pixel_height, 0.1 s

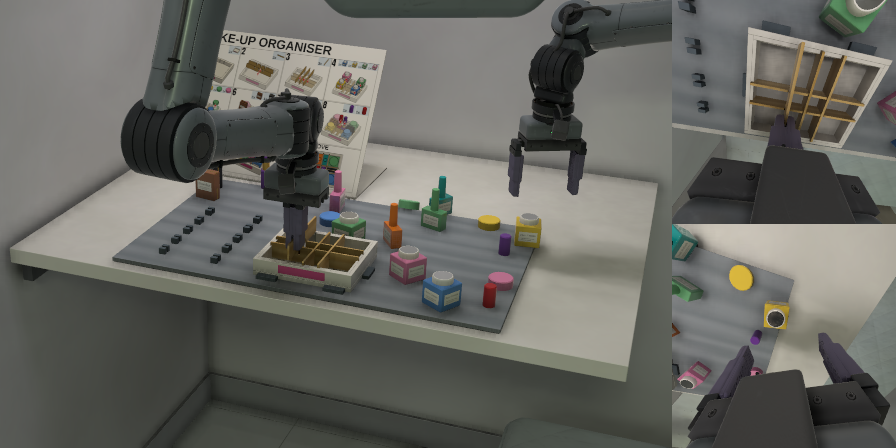R 375 642 1648, 0 100 0, 99 0 14, 94. L -46 702 1534, 0 100 -1, 95 0 -32, 2. Base. Camera 767, 1 40 92, 100 -3 0

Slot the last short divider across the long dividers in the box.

R543186126 L294240063500500500498 B500500500
